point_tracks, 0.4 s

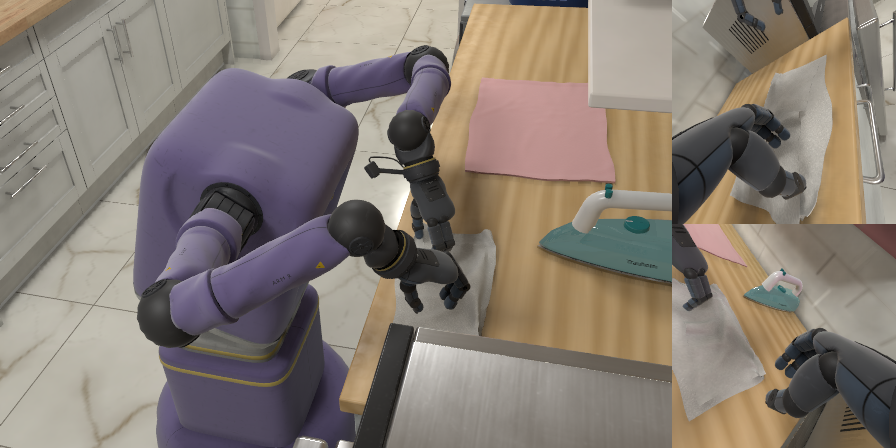R 138 109 1008, 12 78 62, 97 -23 10, 28, tips 17 18 106, 26 62 107, 7 62 107. L 166 32 1262, 6 78 62, -44 -54 72, 48, tips 17 -9 106, 26 -73 106, 7 -73 106. Camera 1730, -6 -79 -61
0: (428.2, 234.9, 0.934)
1: (415.6, 303.3, 1.005)
2: (447.8, 295.1, 1.010)
3: (0.017, 0.018, 0.106)
4: (0.026, 0.062, 0.107)
5: (0.007, 0.062, 0.107)
10: (429.0, 186.6, 1.187)
11: (417.6, 230.7, 1.287)
12: (438.0, 251.9, 1.237)
13: (0.017, -0.009, 0.106)
14: (0.026, -0.073, 0.106)
15: (0.007, -0.073, 0.106)

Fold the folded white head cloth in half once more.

0: (428.2, 234.8, 0.934)
1: (415.5, 303.2, 1.005)
2: (448.0, 294.9, 1.010)
4: (0.026, 0.063, 0.107)
5: (0.007, 0.063, 0.107)
10: (428.3, 193.0, 1.191)
11: (416.4, 235.9, 1.291)
12: (437.8, 258.6, 1.239)
13: (0.017, -0.006, 0.106)
14: (0.026, -0.074, 0.106)
15: (0.007, -0.074, 0.106)
